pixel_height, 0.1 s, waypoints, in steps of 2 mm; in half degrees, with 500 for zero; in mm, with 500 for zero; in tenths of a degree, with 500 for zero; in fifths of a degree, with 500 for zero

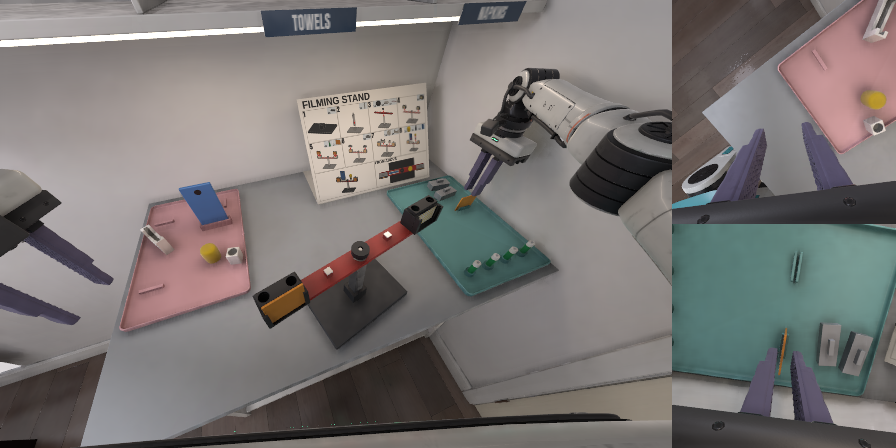R 393 408 505, -1 100 0, -35 0 94, 18. L -352 297 133, 0 100 0, 14 0 99, 45. Base. Head -3 48. Camera 1354, 0 74 67, 100 0 0

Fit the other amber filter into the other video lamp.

R472188471500500499500 L081295528500500500500 B500500500 E498500
